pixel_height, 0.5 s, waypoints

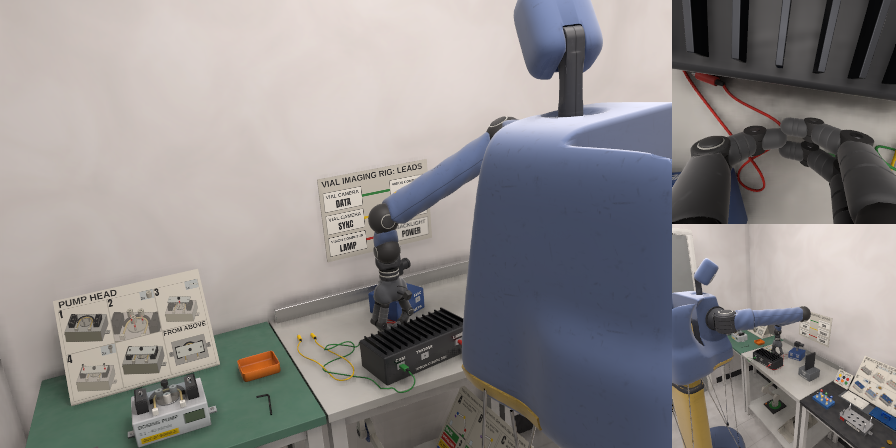R 86 828 1569, 0 100 0, -83 0 -55, 0, tips 0 -8 159, 15 5 160, -15 5 160. Base. Camera 860, -3 29 96, 99 11 0

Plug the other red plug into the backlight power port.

R394302117500487500500t500509494i500492495m500492496 B500500500
